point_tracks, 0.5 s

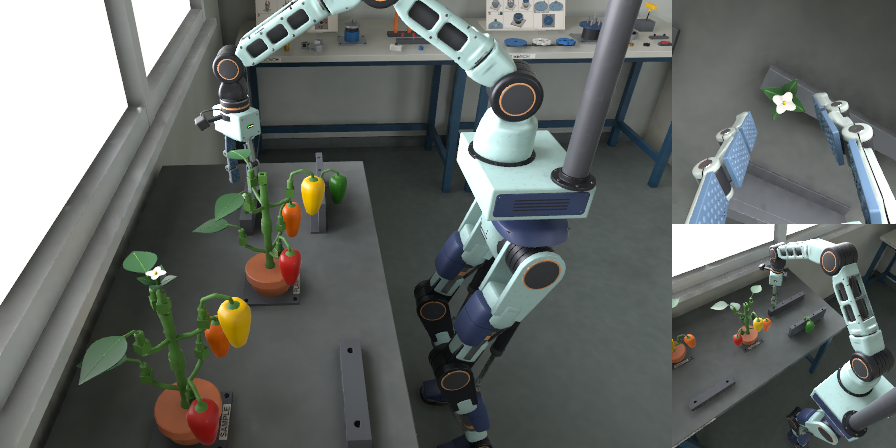R -224 -110 1321, 0 82 57, -74 -39 56, 58. Base. Camera 821, 0 -82 -58
0: (237.3, 132.2, 1.252)
1: (253.0, 183.2, 1.299)
2: (232.2, 172.2, 1.343)
base: (0.000, 0.000, 0.000)

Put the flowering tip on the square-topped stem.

0: (237.6, 136.7, 1.258)
1: (252.9, 187.4, 1.305)
2: (232.2, 176.2, 1.348)
